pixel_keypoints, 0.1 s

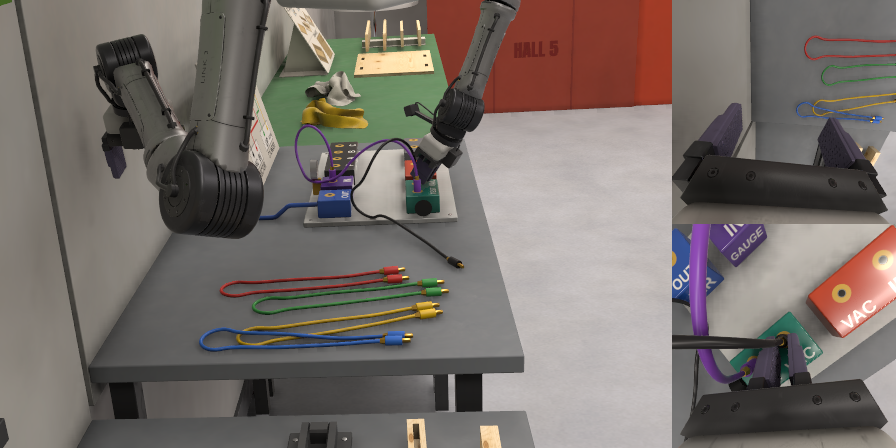R 184 -108 1926, -40 71 59, 55 -32 77, 13. L -288 -90 1402, 8 82 57, 99 0 -15, 94. Base. Camera 665, -6 -93 -35

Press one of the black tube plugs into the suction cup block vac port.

R615366499584430502588426497 L298309499 B500500500
